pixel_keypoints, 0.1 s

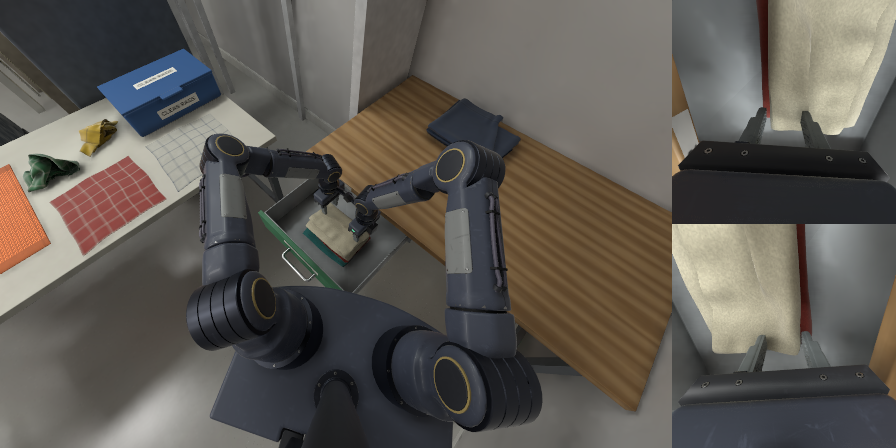R 94 36 932, -1 47 88, 71 -62 34, 48. L -23 -67 986, 0 47 88, -71 62 -33, 48. Base. Head 15 62. Camera 1584, 0 -47 -88

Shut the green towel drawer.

R528489500518522500531504500 L492445500487481500499465500 E499500
